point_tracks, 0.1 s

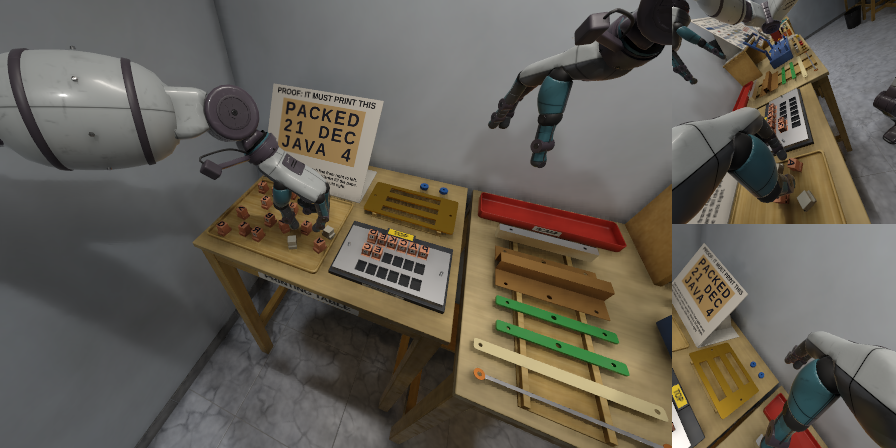R 343 -164 491, 0 70 72, -5 -72 69, 119, tips 21 -14 152, 30 130 154, 6 130 155. L -66 0 567, -1 68 73, -99 -10 8, 14, tips 22 -34 153, 23 -82 154, 8 -54 93. Base. Head -3 46. Camera 496, 0 -70 -72
0: (555.0, 63.9, 0.405)
1: (538.1, 155.8, 0.443)
2: (498.4, 119.7, 0.539)
3: (0.021, -0.014, 0.152)
4: (0.030, 0.130, 0.154)
5: (0.006, 0.130, 0.155)
10: (299.8, 178.6, 0.479)
11: (297.0, 222.0, 0.568)
12: (312.4, 223.6, 0.566)
13: (0.022, -0.034, 0.153)
14: (0.023, -0.082, 0.154)
15: (0.008, -0.054, 0.093)
base: (0.000, 0.000, 0.000)
head: (-0.050, 0.800)

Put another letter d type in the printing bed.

0: (554.6, 64.4, 0.405)
1: (537.9, 156.1, 0.443)
2: (498.3, 120.1, 0.540)
3: (0.021, -0.013, 0.152)
10: (290.2, 177.2, 0.483)
11: (288.9, 219.8, 0.574)
12: (303.5, 223.3, 0.568)
15: (0.008, -0.054, 0.092)
